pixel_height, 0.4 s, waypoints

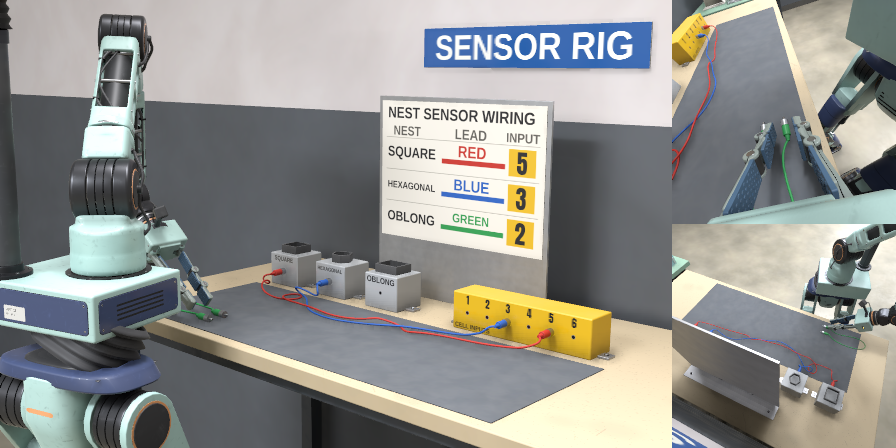R -285 470 1818, 57 64 -52, -68 1 -74, 29. Base. Camera 517, 0 17 98, 100 0 0

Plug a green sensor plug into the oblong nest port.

R199306026500500500500
